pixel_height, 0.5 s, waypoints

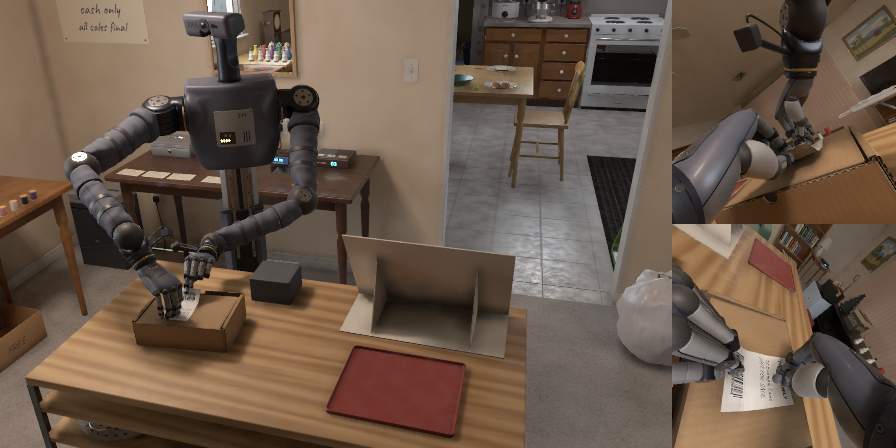R -434 858 1295, 8 99 -7, 79 -10 -61, 0, tips 14 61 117, 22 44 123, 4 47 123, -13 51 122, -27 53 110. L -416 845 1373, -10 56 -82, -5 82 56, 0, tips 16 -42 123, 17 -52 125, 6 -45 63, -10 -43 56, -22 -42 51. Base. Camera 945, -1 43 90, 100 3 0

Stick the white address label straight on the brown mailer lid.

R174314074501500501500t504513492i497489495m500494498r500500500l500500500 L187290099500500500500t504485494i503519492m500500500r500501501l501501501 B500500500
